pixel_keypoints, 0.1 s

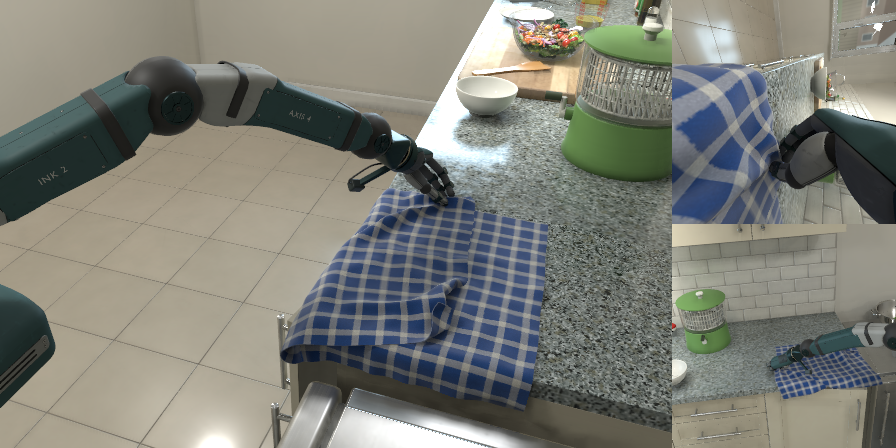R 203 -50 1169, 64 72 28, 26 -54 80, 8, tips 16 37 122, 20 60 124, 5 61 124. Camera 1523, 1 -84 -55

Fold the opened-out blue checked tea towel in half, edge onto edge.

R569389500606465502607456498t500502500i501497500m500499500
